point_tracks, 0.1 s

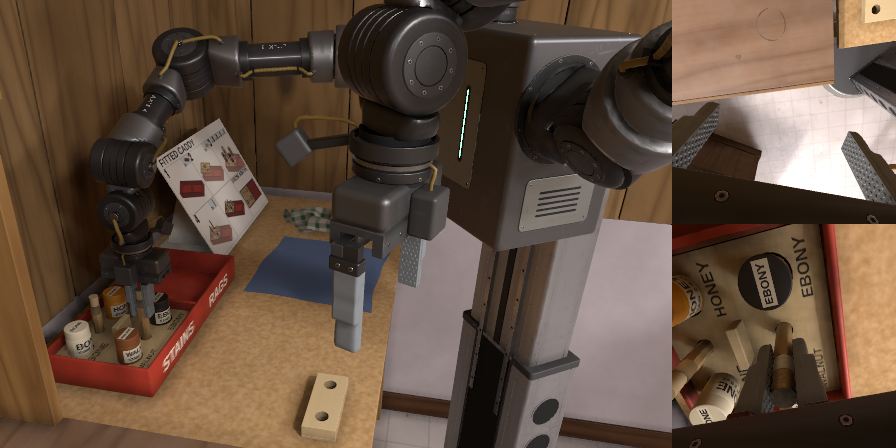R -359 157 1007, -3 90 43, 98 10 -14, 17. L 41 68 483, -3 91 42, 52 -34 78, 110. Base. Camera 683, 3 -91 -42
0: (132.9, 250.9, 0.955)
1: (132.2, 306.6, 1.009)
2: (150.6, 309.1, 1.004)
10: (390.7, 171.9, 0.433)
11: (410.5, 269.7, 0.534)
12: (343.9, 336.9, 0.432)
base: (0.000, 0.000, 0.000)

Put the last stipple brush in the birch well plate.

0: (133.1, 251.7, 0.955)
1: (136.5, 307.9, 1.009)
2: (146.5, 309.3, 1.006)
10: (390.5, 172.2, 0.432)
11: (410.4, 270.0, 0.534)
12: (343.7, 337.3, 0.432)
